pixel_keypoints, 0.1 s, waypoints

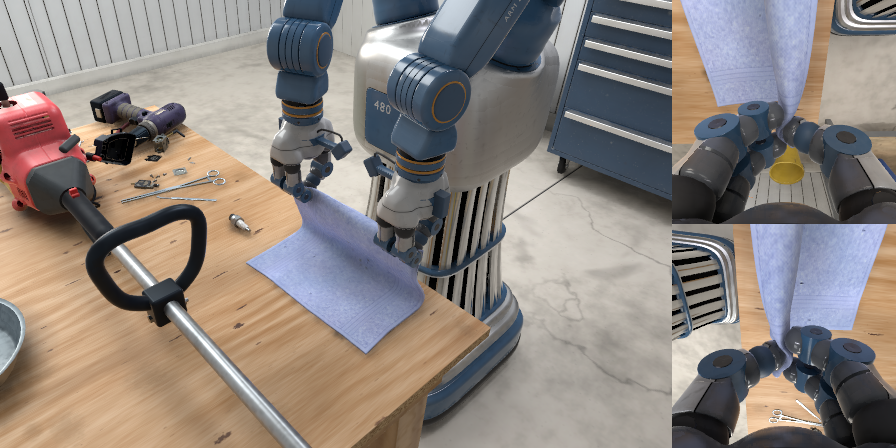R -49 -62 834, -1 81 59, -71 41 -57, 0, tips 0 -10 112, 15 10 114, -15 10 114. L 101 29 711, -1 81 59, 72 -41 56, 0, tips 0 10 112, 16 -9 114, -15 -9 114. Camera 556, 1 -81 -59

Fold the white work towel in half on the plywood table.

R467335500473437500464444500t500507496i500495498m500496498 L583414501579525500569535500t500494496i499506497m500506497
